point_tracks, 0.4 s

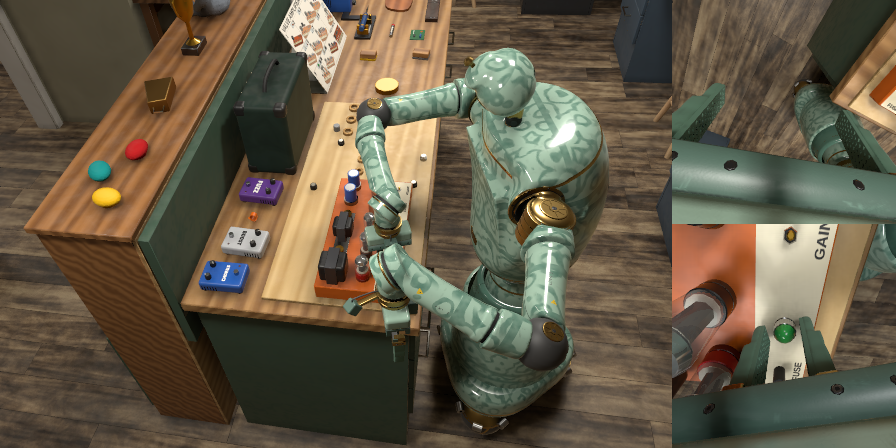R 139 95 1527, 9 68 73, 98 -17 4, 31. L 121 222 1199, 8 68 73, -9 -73 68, 110. Base. Camera 2079, -8 -68 -73
0: (386.9, 228.4, 1.440)
1: (378.4, 260.6, 1.526)
2: (397.3, 257.3, 1.528)
10: (392.7, 296.5, 1.112)
11: (388.7, 304.6, 1.244)
12: (398.4, 358.2, 1.155)
base: (0.000, 0.000, 0.000)

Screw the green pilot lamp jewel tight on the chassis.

0: (387.4, 228.5, 1.439)
1: (383.6, 265.9, 1.513)
2: (392.4, 252.5, 1.541)
10: (392.7, 296.5, 1.112)
11: (388.6, 304.6, 1.244)
12: (398.3, 358.2, 1.155)
